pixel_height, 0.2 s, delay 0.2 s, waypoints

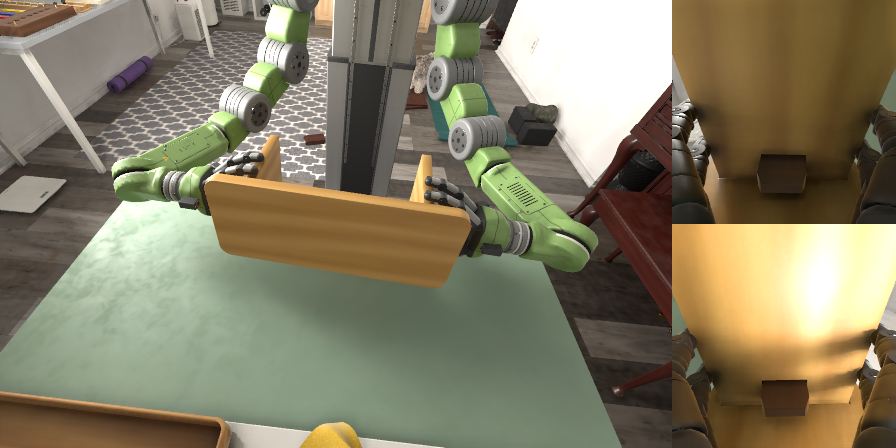R -130 413 433, 99 0 -17, 2 -99 11, 126, tips 18 -79 143, 18 78 144, -18 74 146, -18 -74 146. L 170 412 380, -99 0 17, -2 99 -11, 126, tips 18 78 143, 18 -78 143, -18 -74 145, -18 74 146. Base. Camera 572, 3 74 67, 100 -4 0

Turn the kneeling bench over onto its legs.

R259196165469500505500t500536507i500448507m500448505r500559504 L419221163469499505500t500461507i500555507m500547505r500448505 B500501500
